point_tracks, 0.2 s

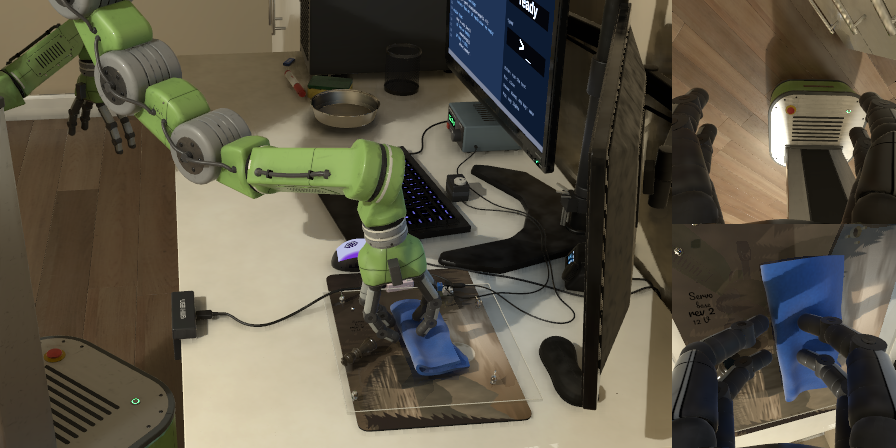R 100 144 1419, 20 84 50, 98 -22 -3, 24, tips 18 -20 147, 18 20 146, -18 20 146, -18 -20 146. L -510 -191 2136, -2 87 50, 81 31 -50, 126, tips 18 74 147, 18 -74 147, -18 -74 147, -18 74 147. Camera 1605, 2 -87 -50
0: (389.8, 253.8, 1.359)
1: (389.4, 325.7, 1.419)
2: (419.2, 319.2, 1.418)
3: (0.018, -0.020, 0.147)
4: (0.018, 0.020, 0.146)
5: (-0.018, 0.020, 0.146)
6: (-0.018, -0.020, 0.146)
10: (94.9, 83.5, 2.077)
11: (123.9, 144.3, 2.100)
12: (77.5, 126.5, 2.173)
13: (0.018, 0.074, 0.147)
14: (0.018, -0.074, 0.147)
15: (-0.018, -0.074, 0.147)
16: (-0.018, 0.074, 0.147)

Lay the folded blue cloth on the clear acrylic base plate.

0: (389.9, 255.8, 1.360)
1: (389.6, 327.6, 1.420)
2: (419.4, 321.0, 1.419)
3: (0.018, -0.020, 0.146)
4: (0.018, 0.020, 0.147)
6: (-0.018, -0.019, 0.146)
10: (94.9, 83.6, 2.077)
11: (123.9, 144.3, 2.100)
12: (77.6, 126.6, 2.173)
